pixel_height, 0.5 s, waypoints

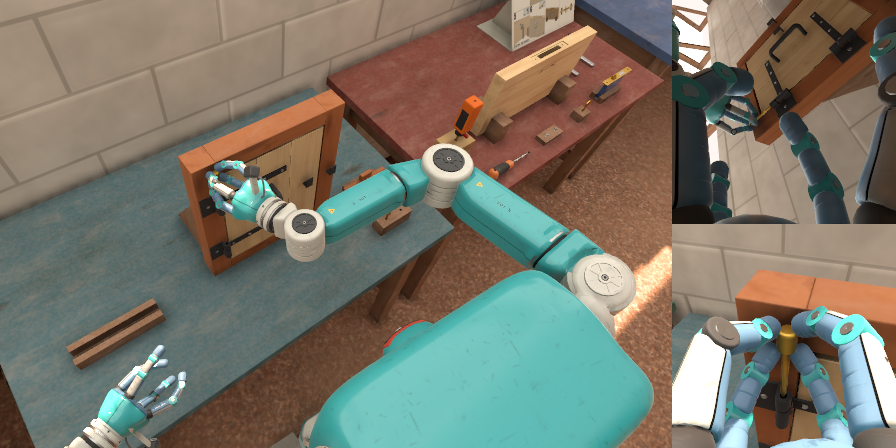R -145 687 543, -78 11 61, 51 68 53, 14, tips 0 -13 123, 16 0 123, 0 15 123, -13 0 122. L -214 876 245, 53 8 85, -4 100 -7, 126, tips 0 74 123, 35 0 123, 0 -75 123, -5 0 122. Camera 1078, 9 83 55, 99 -11 0

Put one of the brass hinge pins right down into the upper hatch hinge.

R217183370498500500486t500506497i490501496m499492497r504500498 L165366203t500501500i500500500m500501500r500500500
